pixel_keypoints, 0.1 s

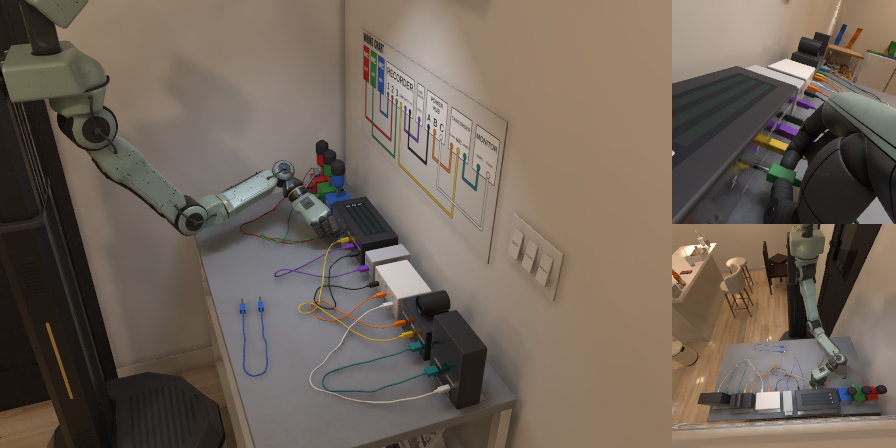R -4 40 1986, 47 78 41, 36 26 -90, 3, tips 23 40 128, 25 69 131, 8 55 74, -13 52 66. Base. Camera 1894, -1 -85 -52

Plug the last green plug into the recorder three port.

R481473500497516498499518503t501508497i502492496m500500501r500500501 B500500500
